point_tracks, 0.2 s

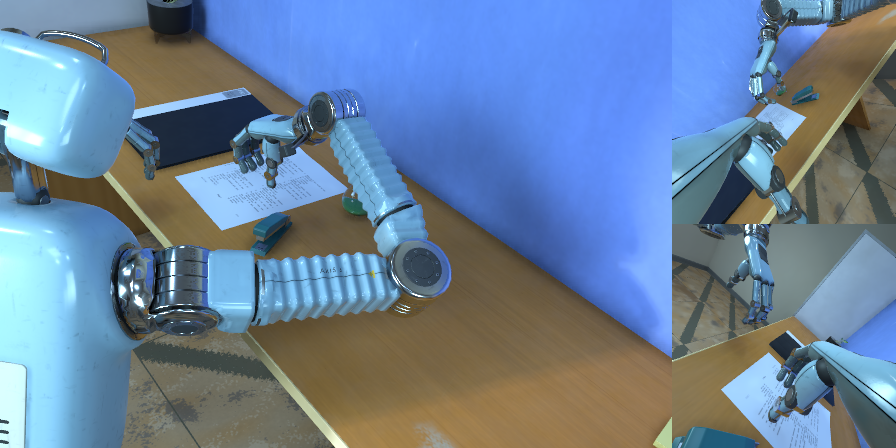R -140 -96 1224, -9 80 59, -71 -46 53, 46, tips 16 58 129, 25 122 128, 7 120 127, -11 119 123, -27 124 106. L -400 -99 1186, -25 82 52, -91 -1 -42, 108, tips 16 -23 126, 25 -155 127, 6 -155 127, -11 -156 122, -28 -156 103. Camera 750, 9 -81 -58
0: (260.2, 111.7, 1.153)
1: (270.8, 178.4, 1.206)
2: (247.4, 163.3, 1.241)
3: (0.016, 0.058, 0.129)
4: (0.025, 0.122, 0.128)
5: (0.007, 0.120, 0.127)
6: (-0.011, 0.119, 0.123)
7: (-0.027, 0.124, 0.106)
10: (115.8, 106.2, 1.124)
11: (71.7, 165.8, 1.159)
12: (147.2, 169.2, 1.213)
13: (0.016, -0.023, 0.126)
14: (0.025, -0.155, 0.127)
15: (0.006, -0.155, 0.127)
16: (-0.011, -0.156, 0.122)
17: (-0.028, -0.156, 0.103)

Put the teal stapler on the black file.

0: (266.3, 119.6, 1.137)
1: (279.7, 186.8, 1.191)
2: (248.8, 171.6, 1.222)
3: (0.016, 0.053, 0.128)
4: (0.025, 0.123, 0.128)
5: (0.007, 0.123, 0.128)
6: (-0.011, 0.124, 0.122)
7: (-0.028, 0.127, 0.106)
10: (115.8, 106.3, 1.124)
11: (71.6, 165.8, 1.159)
12: (147.0, 169.2, 1.213)
